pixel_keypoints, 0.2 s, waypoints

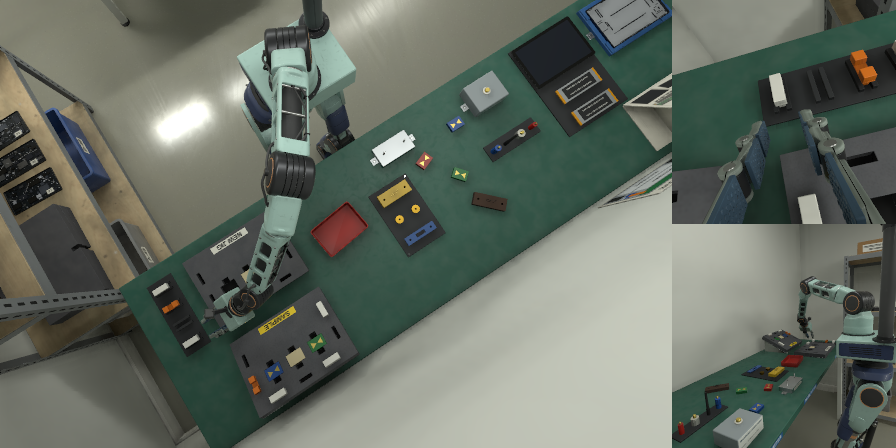R -375 308 1191, -61 47 64, -54 -84 10, 36. Base. Camera 2123, 0 -12 -99

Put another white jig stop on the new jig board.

R378647497366677497357653497 B500500500
